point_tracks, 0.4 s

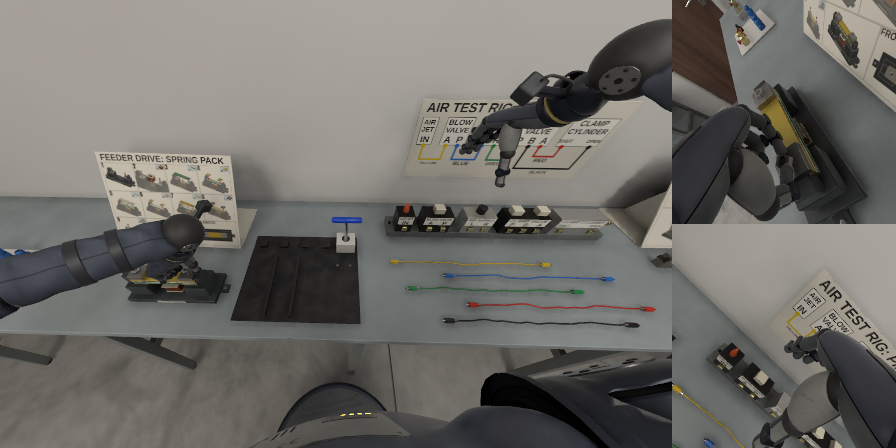R 301 -124 462, 0 67 75, -18 -73 65, 96, tips 15 -12 123, 21 106 124, 4 106 125, -13 107 122, -28 104 102. L -396 130 593, 1 66 75, 100 5 -6, 6, tips 18 -32 107, 19 -59 108, 6 -45 62, -10 -43 56, -22 -42 51. Base. Camera 620, 0 -66 -75
0: (516.0, 100.1, 0.372)
1: (499.4, 179.8, 0.424)
2: (465.2, 148.2, 0.500)
3: (0.015, -0.012, 0.123)
4: (0.021, 0.106, 0.124)
5: (0.004, 0.106, 0.125)
6: (-0.013, 0.107, 0.122)
7: (-0.028, 0.104, 0.102)
10: (158.2, 245.3, 0.503)
11: (190.0, 272.3, 0.592)
12: (180.7, 271.7, 0.593)
13: (0.018, -0.032, 0.107)
14: (0.019, -0.059, 0.108)
15: (0.006, -0.045, 0.062)
16: (-0.010, -0.043, 0.056)
17: (-0.022, -0.042, 0.051)
base: (0.000, 0.000, 0.000)

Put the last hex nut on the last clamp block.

0: (515.5, 100.0, 0.372)
1: (499.0, 179.7, 0.423)
2: (464.9, 148.1, 0.499)
10: (158.7, 244.7, 0.505)
11: (186.4, 274.1, 0.590)
12: (184.6, 268.8, 0.600)
13: (0.018, -0.038, 0.104)
14: (0.020, -0.052, 0.104)
15: (0.006, -0.045, 0.063)
16: (-0.011, -0.042, 0.056)
17: (-0.021, -0.041, 0.051)
